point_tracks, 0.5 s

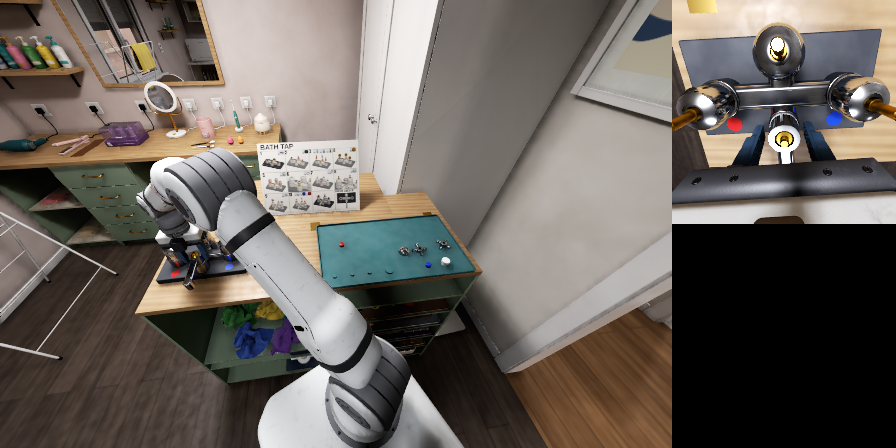R -449 106 733, 1 74 68, 98 -14 13, 50. Base. Head -31 43. Camera 657, 0 -74 -68
0: (177.3, 229.1, 0.652)
1: (183.4, 257.7, 0.728)
2: (206.7, 254.3, 0.738)
base: (0.000, 0.000, 0.000)
head: (-0.539, 0.745)

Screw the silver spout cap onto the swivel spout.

0: (174.1, 218.6, 0.627)
1: (180.7, 249.5, 0.703)
2: (205.0, 245.8, 0.714)
head: (-0.537, 0.745)
